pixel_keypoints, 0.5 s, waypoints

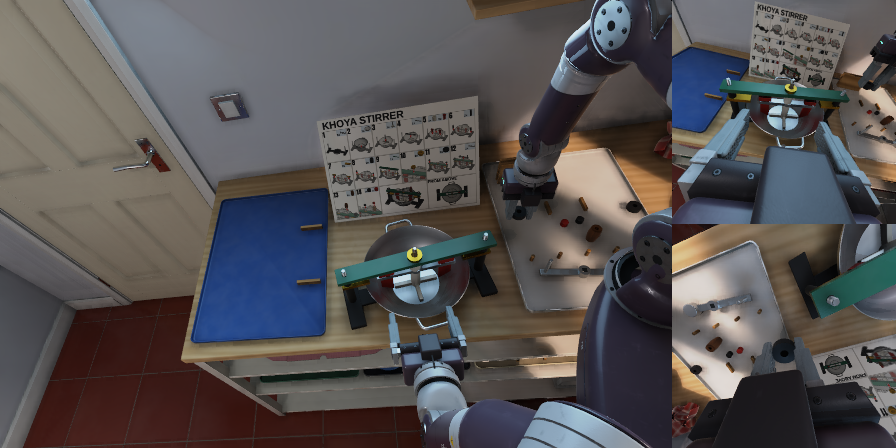R 408 -27 873, 18 57 80, -98 1 21, 30. L 158 177 724, 2 -51 86, 98 -15 -11, 94. Base. Camera 937, -18 -57 -80

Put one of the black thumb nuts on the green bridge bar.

R665441462660493471651497461 L596721500 B500500500
